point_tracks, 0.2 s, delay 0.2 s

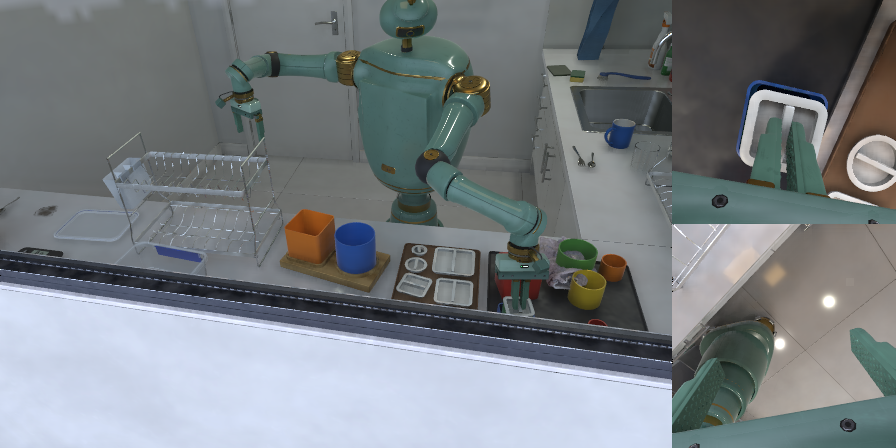R -294 -313 1760, 7 82 57, -71 -36 60, 110. L 436 189 1218, 5 94 33, -99 1 11, 7. Base. Camera 994, -7 -82 -57
0: (243.6, 98.8, 1.691)
1: (261.5, 137.1, 1.721)
2: (238.4, 127.4, 1.799)
10: (521.4, 255.9, 1.178)
11: (512.2, 302.4, 1.219)
12: (523.8, 302.4, 1.216)
base: (0.000, 0.000, 0.000)

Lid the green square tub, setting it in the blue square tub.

0: (243.6, 98.8, 1.691)
1: (261.5, 137.0, 1.721)
2: (238.4, 127.4, 1.799)
10: (520.2, 262.9, 1.191)
11: (512.5, 308.8, 1.231)
12: (521.3, 308.8, 1.229)
